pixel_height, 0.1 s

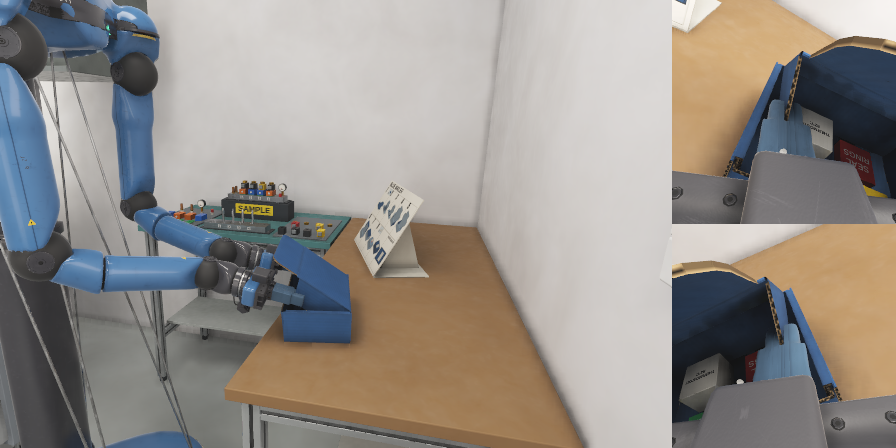R -73 406 868, 97 21 -10, -14 21 -97, 2. L -74 405 1058, 97 22 10, 15 -21 -97, 2. Base. Camera 507, 1 25 97, 100 -3 0

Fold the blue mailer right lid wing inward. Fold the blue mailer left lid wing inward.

R298298100500500500501 L304267103501501500518 B500500500
